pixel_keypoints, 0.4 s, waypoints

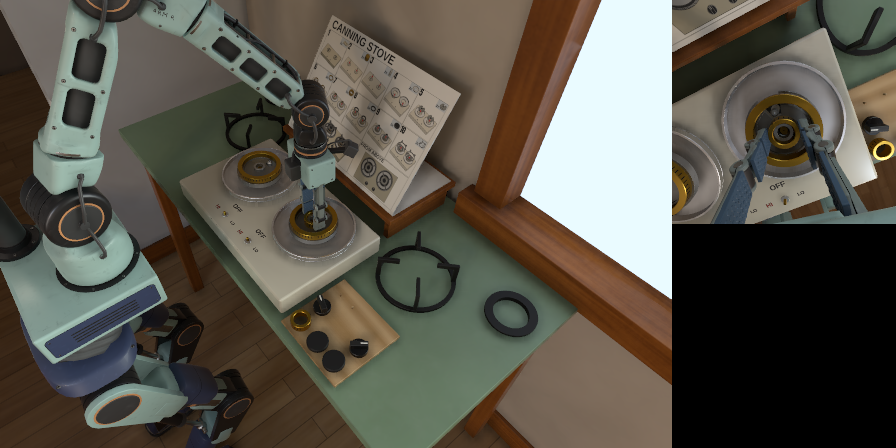R -50 -24 1063, -1 66 75, 48 66 -58, 42. Base. Camera 895, 1 -66 -75

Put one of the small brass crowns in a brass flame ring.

R475423501468467505485500497 B500500500
